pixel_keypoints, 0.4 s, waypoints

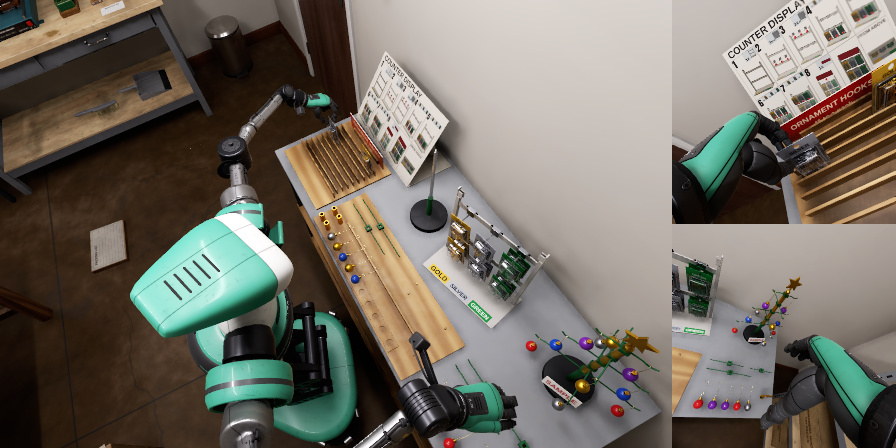R 254 335 779, 13 50 86, 98 -17 -5, 96, tips 15 -12 123, 21 106 124, 4 106 125, -13 107 122, -28 104 102. L -24 -410 1632, 34 51 79, -86 51 4, 16, tips 15 -31 124, 23 -63 126, 6 -63 125, -10 -40 66, -22 -39 60. Base. Camera 1301, -13 -50 -86

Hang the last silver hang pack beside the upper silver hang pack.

R644752500603772500664759500 L481309500491346500495340500t500493501i500510500m500509500r501500500l500500500
